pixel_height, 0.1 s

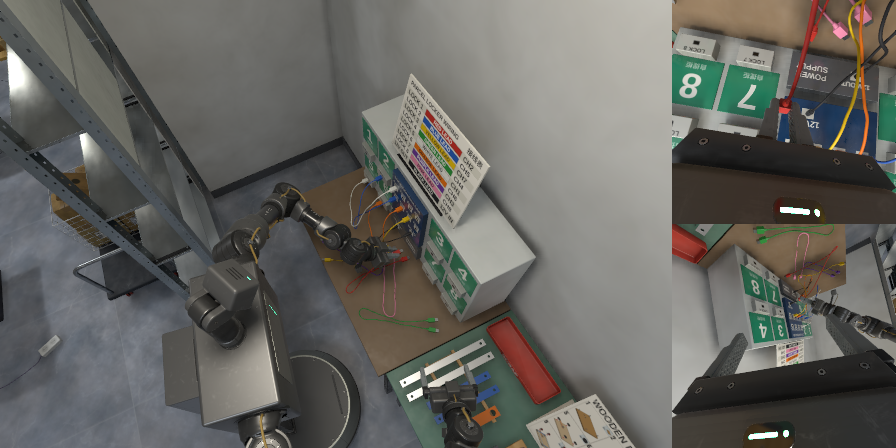R 181 1244 222, -3 57 82, -100 0 -4, 110. L 79 1450 691, 72 65 25, -33 0 94, 15. Base. Camera 1643, -9 86 49, 100 10 0

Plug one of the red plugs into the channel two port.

R444370399 L391241237501498498485 B500500500
